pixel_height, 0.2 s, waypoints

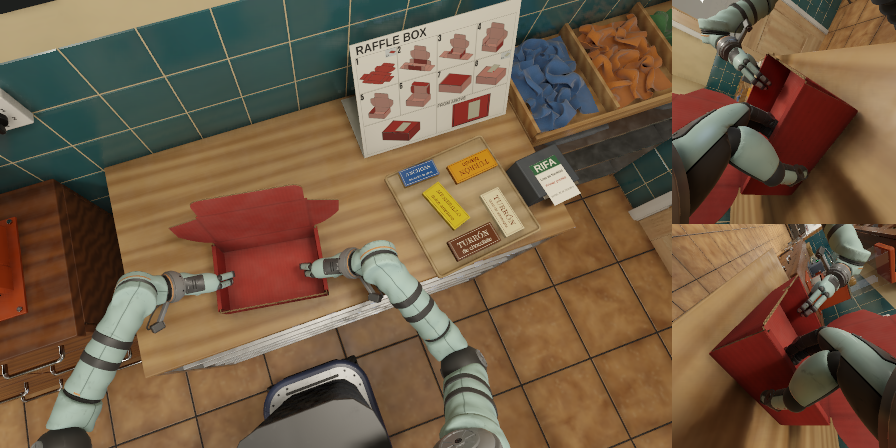R -33 958 191, -17 95 25, -98 -14 -12, 37, tips 12 14 104, 18 63 105, 4 64 105. L -270 960 161, 9 95 29, -98 14 -16, 37, tips 12 -15 105, 18 -64 105, 3 -64 106. Base. Camera 1010, 0 95 30, 100 -1 0

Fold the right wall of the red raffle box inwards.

R319268052500500500499t500500500i500500500m500500500 L217281051t500500500i500501500m500500500 B500500500
